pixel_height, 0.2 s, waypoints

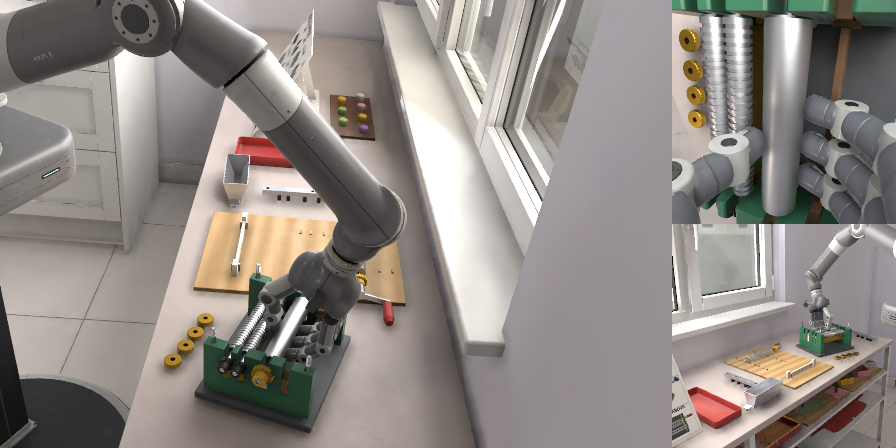R 1 756 835, -37 92 11, 88 39 -27, 25, tips 0 -26 175, 30 22 178, 0 22 178, -30 22 178. Base. Camera 858, 6 54 84, 99 -10 0

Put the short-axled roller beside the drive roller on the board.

R288329104500500500485t500518494i500490497m500490497r500491497 B500500500
